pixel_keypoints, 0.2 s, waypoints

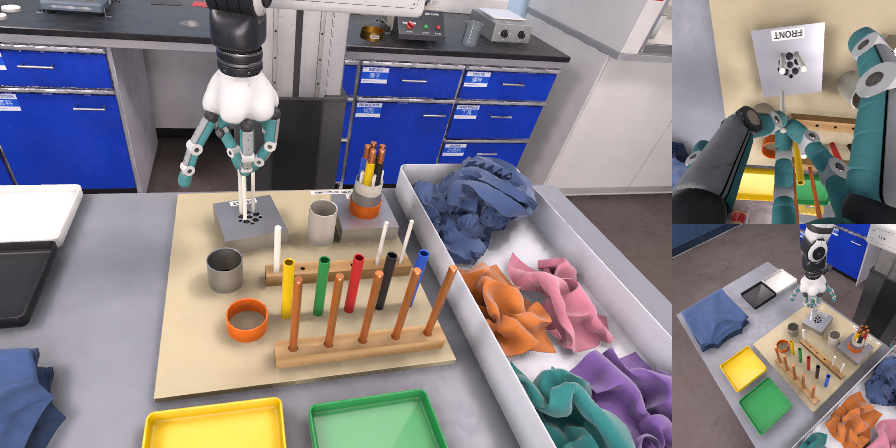R -144 -94 673, -10 76 64, 80 44 -40, 1, tips 0 -9 146, 89 -29 145, 5 6 146, -6 7 146, -89 -29 145. Camera 548, 11 -77 -63

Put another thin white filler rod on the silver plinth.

R399300513398406510406412513t500512492i500500500m496491495r506488491l499500499
